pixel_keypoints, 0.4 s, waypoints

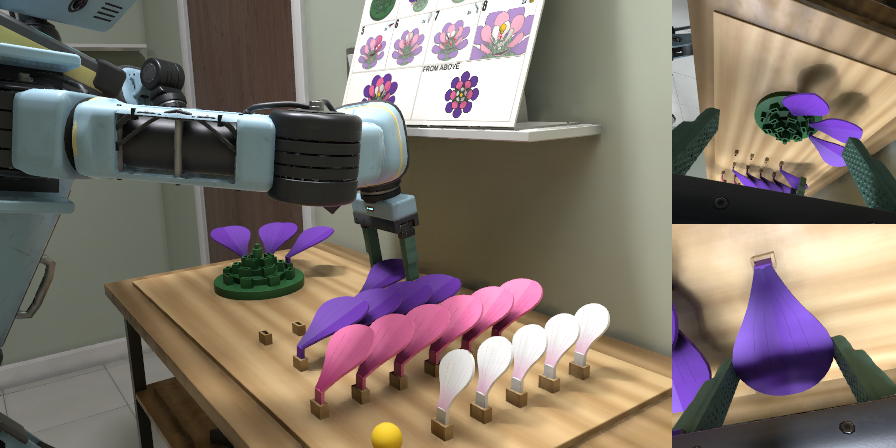R 93 69 971, 18 94 29, -54 -15 83, 82. L -310 -120 1242, 29 94 -17, 80 -14 59, 110. Base. Camera 351, -4 -98 -21

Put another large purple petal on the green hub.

R529397496561510508520498492 L337335500 B500500500
